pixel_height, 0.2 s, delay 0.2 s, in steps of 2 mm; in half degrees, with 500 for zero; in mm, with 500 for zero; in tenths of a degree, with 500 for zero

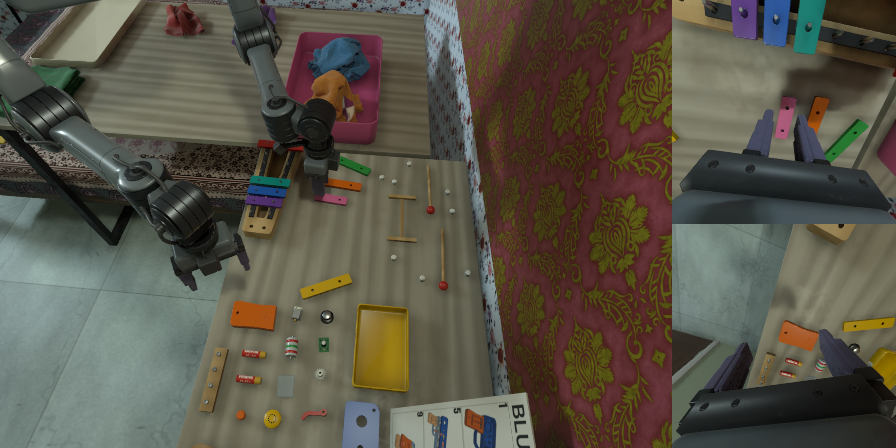R -230 672 331, 0 100 0, 91 0 41, 94. L -41 752 612, 0 100 0, 20 0 98, 31. Base. Camera 1618, 0 84 55, 100 0 0

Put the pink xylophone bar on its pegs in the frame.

R218271473 L330192415500500499500 B500500500
